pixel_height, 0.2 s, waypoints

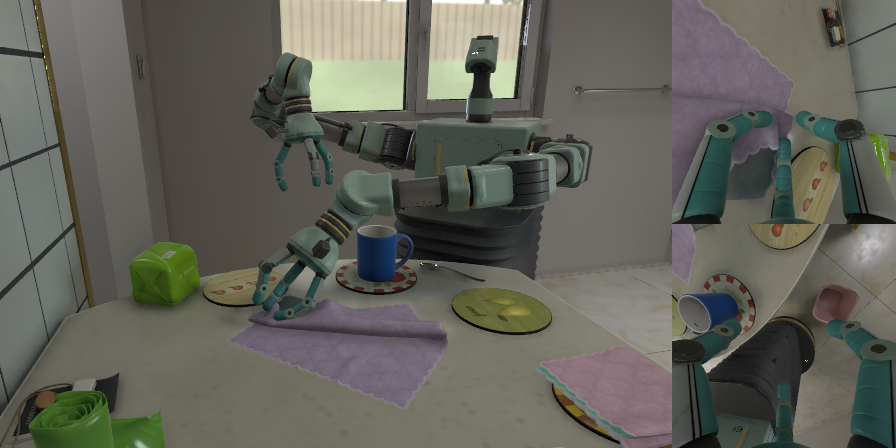R -61 223 1028, 14 97 -20, -29 23 93, 105, tips 0 -61 147, 53 30 146, -52 30 147. L -112 360 701, -63 67 -39, -57 -74 -35, 32, tips 0 24 147, 21 -12 147, -21 -12 147. Camera 393, 0 30 95, 100 1 0

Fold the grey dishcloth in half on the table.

R309180170500500500500t500500500i500500500m499501500 L269291056500500500501t500500500i501500499m499499499
